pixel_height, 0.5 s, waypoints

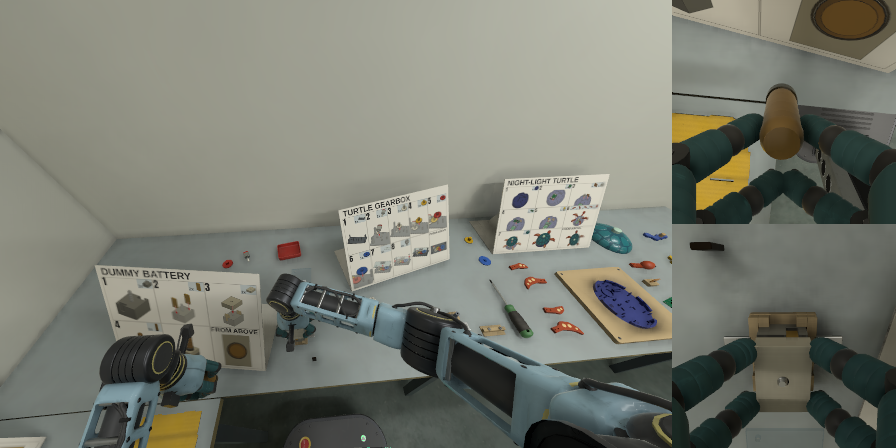R -113 693 242, 0 100 0, -100 0 -9, 27, tips 19 -22 130, 19 22 131, -19 21 131, -19 -22 130. L -303 616 94, 0 100 0, 98 0 18, 16, tips 18 15 131, 19 -18 130, -19 -6 127, -19 5 127. Base. Camera 742, 0 72 70, 100 0 0

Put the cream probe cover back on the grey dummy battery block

R297329042500500500485t500511497i500482493m500481493r500519494 L201383126500500500485t500487495i499522490m500510495r500490494 B500500500
